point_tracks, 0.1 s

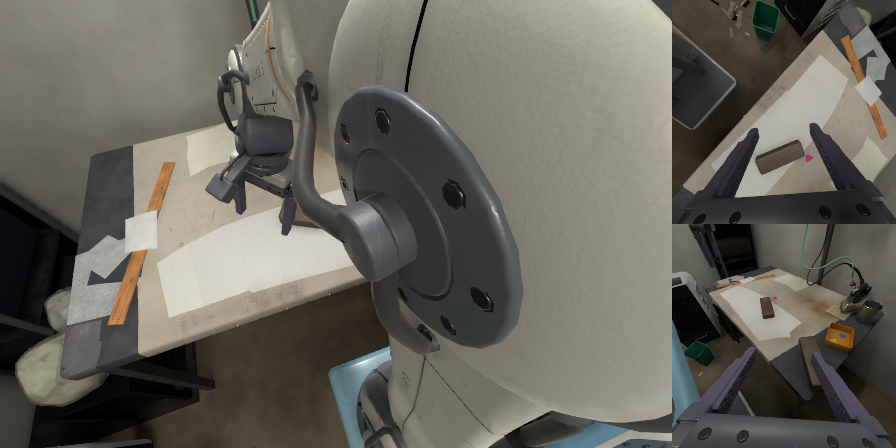R 452 -101 528, -75 4 65, 43 -72 55, 80. L -122 -11 504, -20 54 81, -91 -42 5, 74. Camera 697, -3 -54 -84
0: (697.0, 151.9, 0.449)
1: (592.8, 183.8, 0.501)
2: (590.8, 148.9, 0.555)
10: (263.4, 166.4, 0.406)
11: (237.9, 204.6, 0.507)
12: (287.8, 228.0, 0.501)

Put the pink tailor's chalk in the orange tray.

0: (696.9, 151.9, 0.450)
1: (592.8, 183.8, 0.501)
2: (590.7, 148.9, 0.555)
10: (272.2, 167.1, 0.439)
11: (246.2, 196.8, 0.541)
12: (284.6, 226.3, 0.532)
